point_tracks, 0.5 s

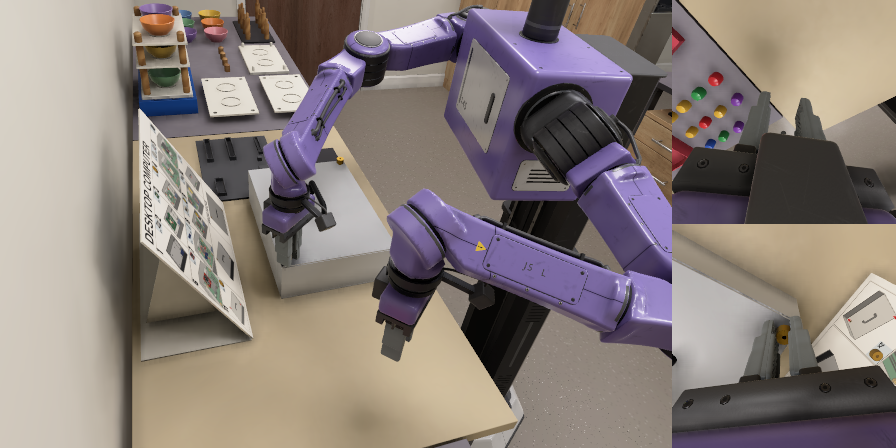R -90 59 934, -7 78 62, -53 50 -69, 16. L 88 168 712, -8 78 62, 48 -52 71, 30. Base. Camera 740, 8 -78 -62
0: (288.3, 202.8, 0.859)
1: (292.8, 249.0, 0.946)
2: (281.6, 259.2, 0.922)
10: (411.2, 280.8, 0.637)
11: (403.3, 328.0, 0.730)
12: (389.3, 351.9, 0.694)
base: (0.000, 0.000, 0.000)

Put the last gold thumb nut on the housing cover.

0: (287.6, 203.8, 0.860)
1: (290.9, 252.9, 0.940)
2: (282.1, 256.9, 0.930)
10: (410.4, 281.1, 0.637)
11: (402.7, 328.2, 0.730)
12: (388.7, 352.2, 0.694)
